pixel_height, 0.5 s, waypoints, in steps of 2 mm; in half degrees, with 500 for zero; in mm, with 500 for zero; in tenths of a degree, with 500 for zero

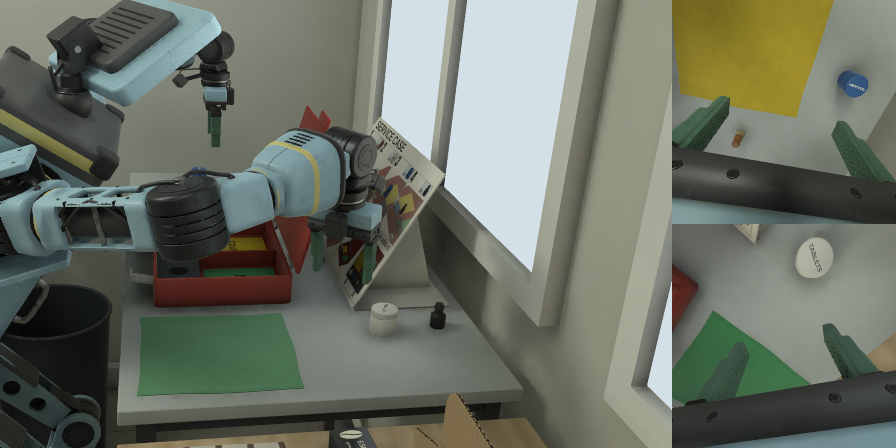R 50 559 1260, 3 100 8, 91 0 -41, 80. L -255 524 1917, 0 100 0, -21 0 98, 110. Base. Camera 1533, 3 36 93, 100 -7 0

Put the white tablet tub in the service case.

R368280472502539498495 L213134505 B500500500
